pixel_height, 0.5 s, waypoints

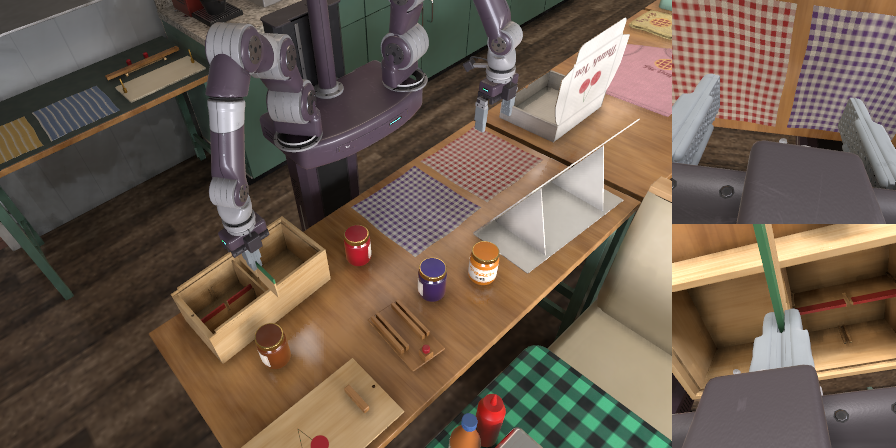R -283 875 750, 1 100 -1, -76 0 -65, 3. L 342 810 1145, 0 100 0, -80 0 -61, 94. Base. Camera 1092, -7 71 70, 99 10 0

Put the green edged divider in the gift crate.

R218266207500497501497 L493117282500500500500
